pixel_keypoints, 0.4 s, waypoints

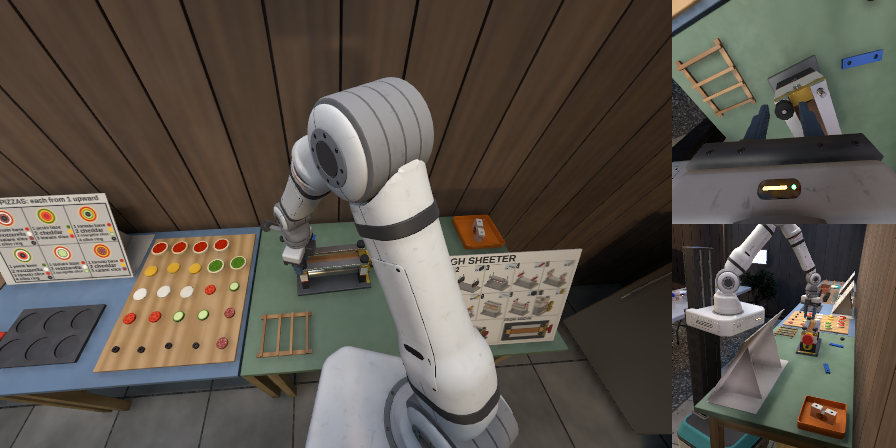R -101 119 763, 0 65 76, 24 -74 63, 42. Base. Camera 810, 0 -65 -76

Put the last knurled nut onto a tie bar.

R458507471462561469464530479 B500500500
